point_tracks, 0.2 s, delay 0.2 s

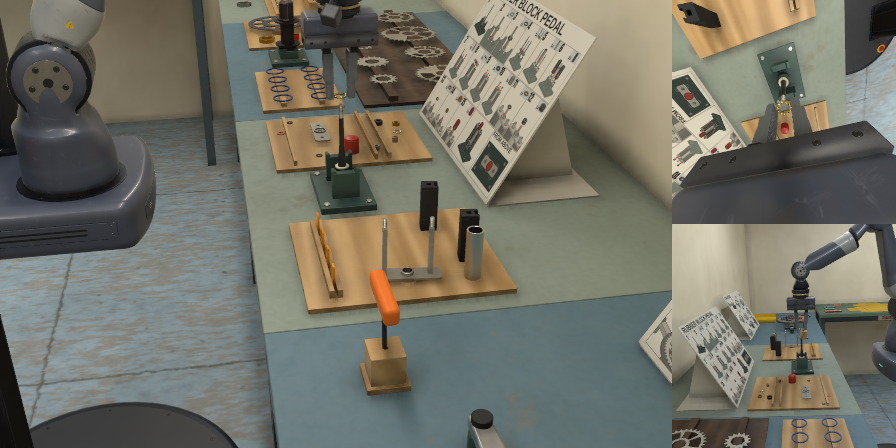R 7 -209 1290, 2 88 47, -99 9 -13, 22. Base. Camera 1456, -2 -88 -47
0: (338.1, 11.6, 1.233)
1: (352.6, 88.0, 1.293)
2: (325.8, 89.8, 1.287)
base: (0.000, 0.000, 0.000)

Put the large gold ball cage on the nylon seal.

0: (339.0, 16.9, 1.237)
1: (352.4, 93.0, 1.296)
2: (327.4, 94.7, 1.290)
